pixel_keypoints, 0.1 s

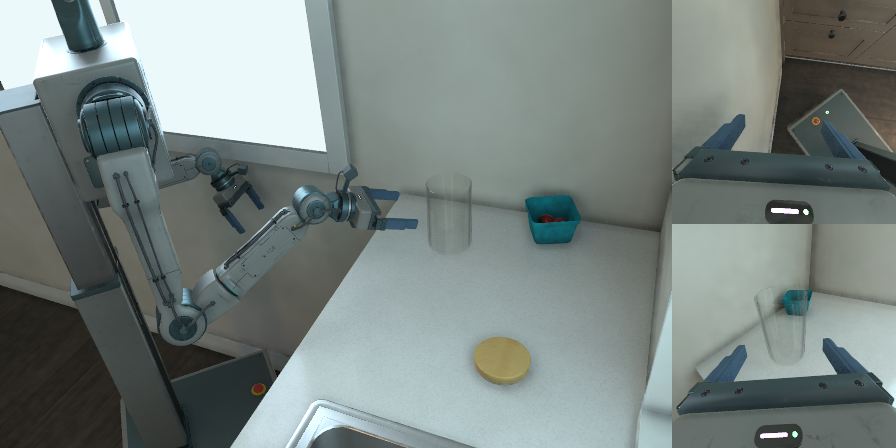R 146 -32 1336, 95 4 32, 25 54 -81, 110. L -255 -20 1806, 52 76 38, -37 61 -70, 110. Camera 1798, -12 -81 -57

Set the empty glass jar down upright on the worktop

R505470493 L391441500
